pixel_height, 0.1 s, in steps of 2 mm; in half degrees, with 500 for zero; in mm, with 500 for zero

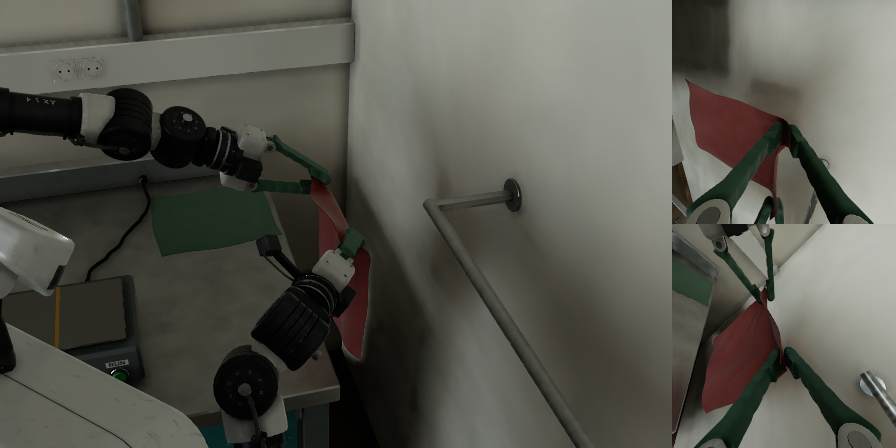R 34 709 915, 32 16 93, 51 -86 -3, 2. L -16 708 1081, 89 42 17, 42 -91 8, 6. Camera 1878, 1 59 80, 100 -2 0

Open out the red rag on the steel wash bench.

R350242584500500500499 L319180585500500500499
